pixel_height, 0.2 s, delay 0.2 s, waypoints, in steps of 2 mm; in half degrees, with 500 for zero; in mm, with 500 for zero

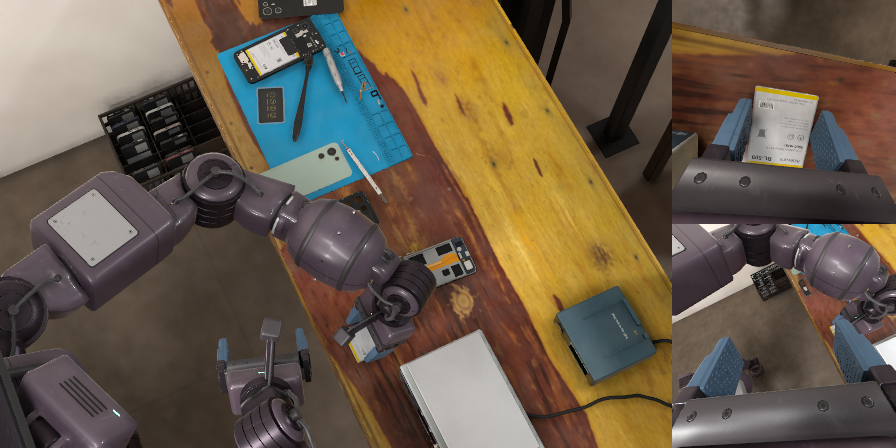R -141 1482 424, -12 60 79, 99 2 14, 94. L 3 1819 543, -38 91 -17, -42 0 91, 62. Camera 2600, -3 92 38, 100 3 0

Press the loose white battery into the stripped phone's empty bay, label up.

R262348559 L366330404500499500490
